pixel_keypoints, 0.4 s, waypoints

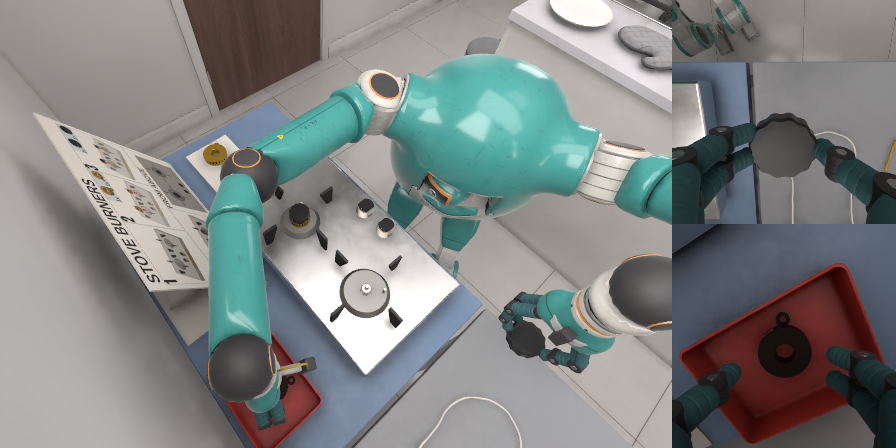R -116 274 596, -4 48 88, 27 85 -45, 71, tips 0 -45 145, 12 43 147, -12 44 147. L 309 180 551, -4 48 88, 61 71 -36, 45, tips 0 32 145, 12 -30 146, -12 -31 146. Base. Camera 721, 4 -48 -88

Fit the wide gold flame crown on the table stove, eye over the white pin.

R416644422422628440436716433t500499500i500501500m500500500 L741640499705687504680647495t500481495i500514496m500517495 B500500500
